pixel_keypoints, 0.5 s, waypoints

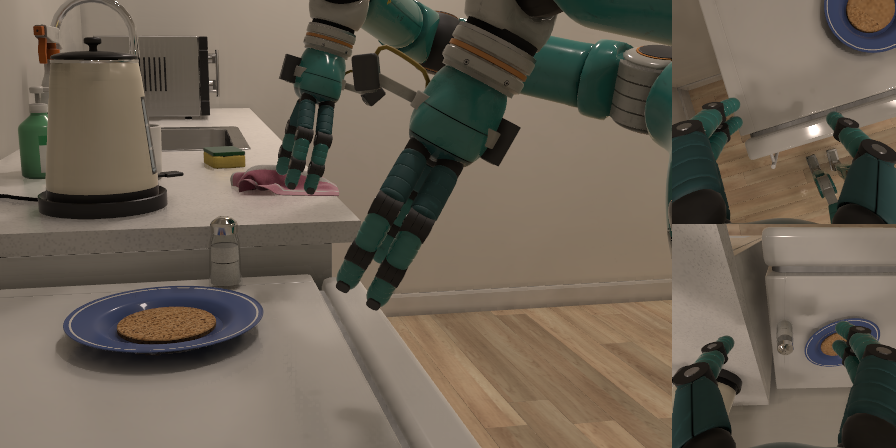R -53 -66 944, -28 95 14, 23 21 -95, 113, tips 0 -66 146, 12 64 147, -12 64 147. L 31 27 563, -46 86 22, 17 -16 97, 95, tips 0 57 145, 12 -55 146, -12 -56 147. Camera 286, 0 -98 -22

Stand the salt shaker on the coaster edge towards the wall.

R481340517422452495442479513t500510500i500493500m500493500 L620335500549530504529580496t500500500i500500500m500499500
